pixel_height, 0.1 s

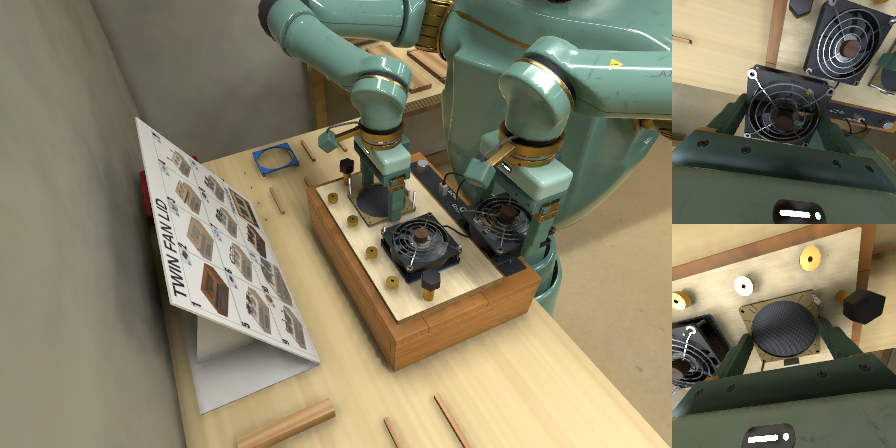R 45 531 586, 0 100 0, -39 0 92, 91. L 204 454 434, 0 100 0, -39 0 92, 91. Base. Camera 660, -5 71 70, 100 6 0

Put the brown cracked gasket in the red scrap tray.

R379193134500500500490 L504222207500500500490 B500500500
